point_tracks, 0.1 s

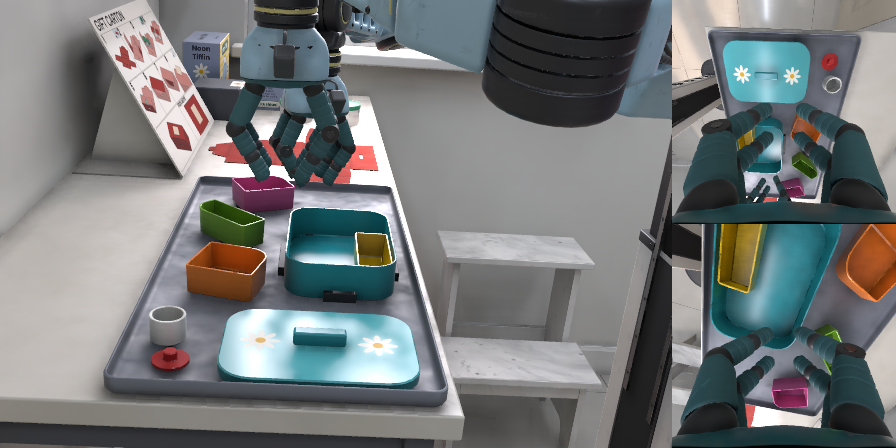R -34 -70 1031, -7 93 35, -94 6 -34, 22, tips 19 -19 130, 19 19 131, -19 19 131, -19 -19 131. L -52 -61 759, -4 93 36, -100 -3 -5, 24, tips 19 20 131, 19 -20 131, -19 -20 131, -19 20 131. Base. Camera 422, 6 -93 -36
0: (315.4, 82.2, 0.989)
1: (324.4, 170.5, 1.038)
2: (295.2, 171.6, 1.024)
3: (0.019, -0.019, 0.130)
4: (0.019, 0.019, 0.131)
5: (-0.019, 0.019, 0.131)
6: (-0.019, -0.019, 0.131)
10: (284.5, 38.4, 0.716)
11: (260.1, 160.8, 0.758)
12: (304.3, 162.1, 0.760)
13: (0.019, 0.020, 0.131)
14: (0.019, -0.020, 0.131)
15: (-0.019, -0.020, 0.131)
16: (-0.019, 0.020, 0.131)
base: (0.000, 0.000, 0.000)

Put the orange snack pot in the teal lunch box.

0: (307.4, 77.5, 1.004)
1: (315.8, 164.7, 1.053)
2: (287.5, 165.9, 1.037)
10: (272.5, 51.4, 0.733)
11: (249.2, 171.5, 0.771)
12: (292.5, 170.2, 0.782)
13: (0.019, 0.020, 0.130)
14: (0.019, -0.021, 0.132)
15: (-0.019, -0.021, 0.132)
